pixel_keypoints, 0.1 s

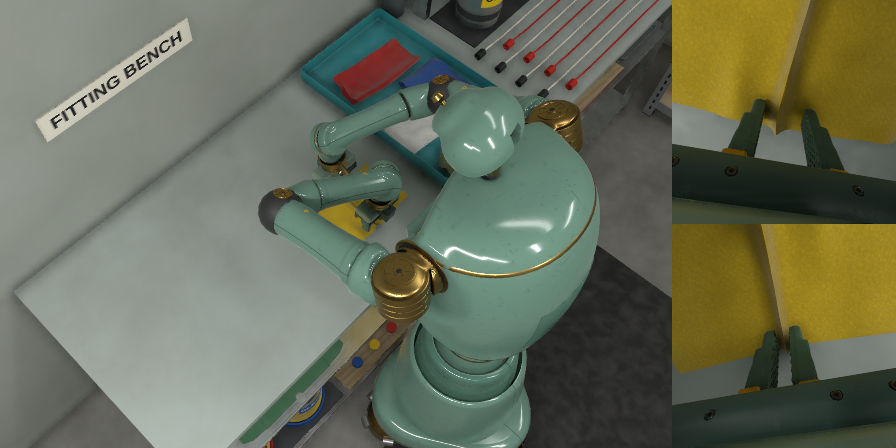R 6 -80 1834, 11 58 81, -69 62 -36, 13. L 94 -8 1793, -7 43 90, 69 -63 36, 38. Base. Camera 2330, 1 -49 -87

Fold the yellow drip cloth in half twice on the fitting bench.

R497409501505449500498458502 L542462501542485500529504502 B500500500
